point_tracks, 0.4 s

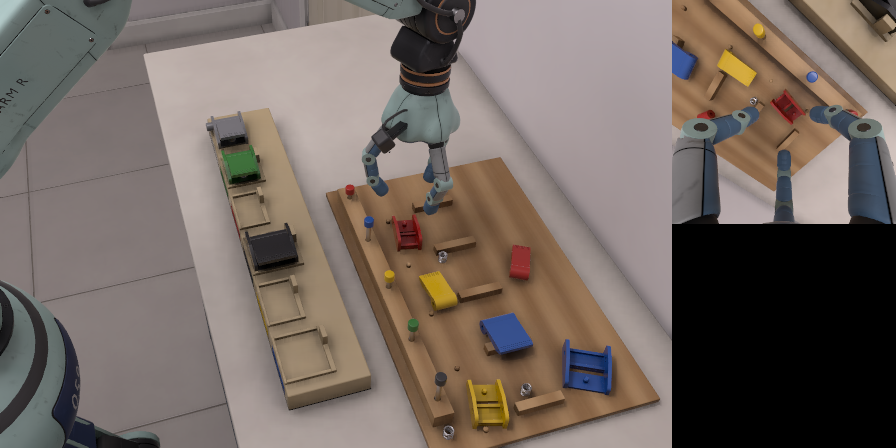R 103 -48 1005, -1 79 61, -43 -55 71, 66, tips 0 -40 146, 36 21 146, -35 21 146. Base. Camera 794, 0 -69 -73
0: (421.0, 105.5, 0.932)
1: (430.4, 204.3, 0.974)
2: (397.7, 170.2, 1.035)
3: (0.000, -0.040, 0.146)
4: (0.036, 0.021, 0.146)
5: (-0.035, 0.021, 0.146)
base: (0.000, 0.000, 0.000)

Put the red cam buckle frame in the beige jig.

0: (422.9, 124.9, 0.961)
1: (439.9, 218.1, 1.005)
2: (398.6, 188.6, 1.061)
5: (-0.036, 0.021, 0.146)
